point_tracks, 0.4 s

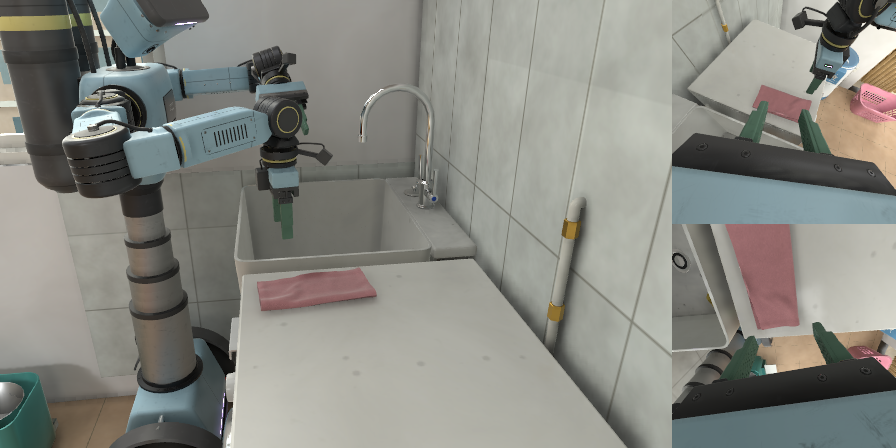R -103 -1 1012, 1 92 40, 28 38 -88, 77. L -95 -208 1153, 31 84 -44, -94 18 -30, 44. Camera 1427, -1 -92 -40
0: (278.7, 163.2, 0.964)
1: (277.5, 213.5, 1.054)
2: (286.8, 232.6, 0.969)
10: (278.3, 89.5, 1.206)
11: (278.3, 130.8, 1.143)
12: (305.9, 127.2, 1.163)

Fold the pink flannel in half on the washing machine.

done
